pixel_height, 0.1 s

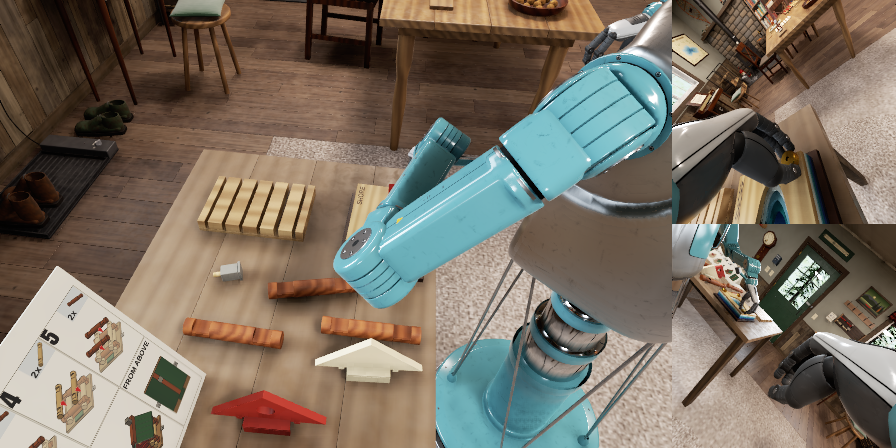R 629 545 1051, -34 94 -4, -93 -34 -11, 12, tips 16 33 125, 21 60 126, 4 60 125. L 185 676 759, -1 100 -1, 14 -1 -99, 19, tips 16 -29 125, 24 -63 126, 6 -64 126. Base. Camera 748, 0 72 69, 100 -1 0

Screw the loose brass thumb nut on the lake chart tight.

R596066203500500500499t500500500i500500500m500500500 L418188072499554499481t502475490i498514495m499513494 B500500500
